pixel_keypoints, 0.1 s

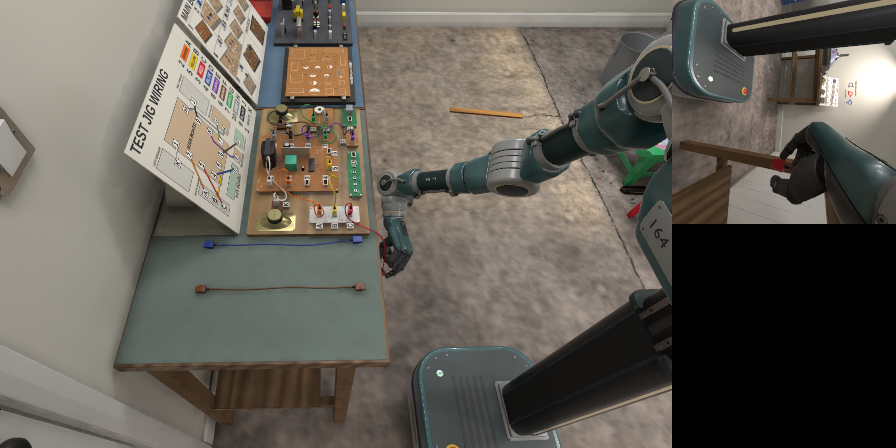R 124 117 1056, -54 80 27, 66 60 -45, 15, tips 15 26 124, 15 68 126, 6 44 74, -10 41 66, -21 39 59. Base. Camera 1550, 1 -57 -82

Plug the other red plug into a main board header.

R572512495542561496549571499t500500500i500501500m500500500r500500500l500500500 B500500500
